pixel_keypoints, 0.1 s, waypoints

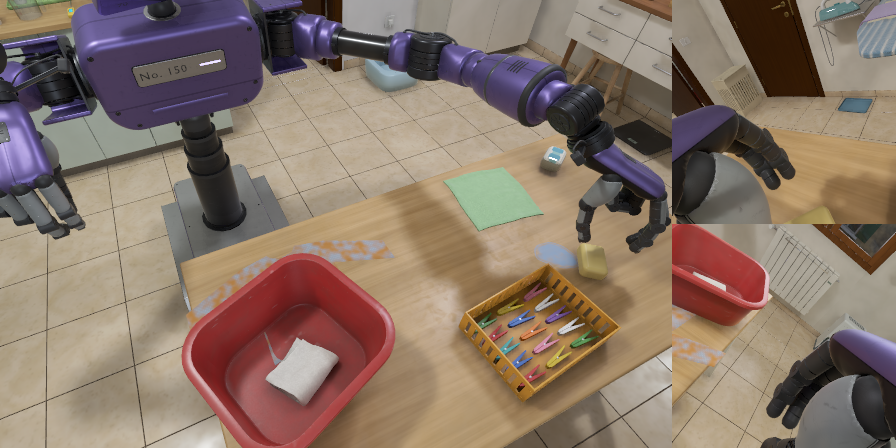R -577 -19 866, 0 66 75, 42 68 -60, 26, tips 26 56 218, 42 108 219, 11 108 219, -17 70 116, -37 68 105. L 671 32 983, 4 83 55, -96 -12 26, 80, tips 26 -29 218, 41 -135 220, 11 -135 219, -17 -71 116, -37 -68 104. Camera 1681, 0 -66 -75

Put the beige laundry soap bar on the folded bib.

R202423500233474502233498498m500502500r500500499l500500499 L789454500747514501797522499t501501500i500499499m500500499r500500499l500499500
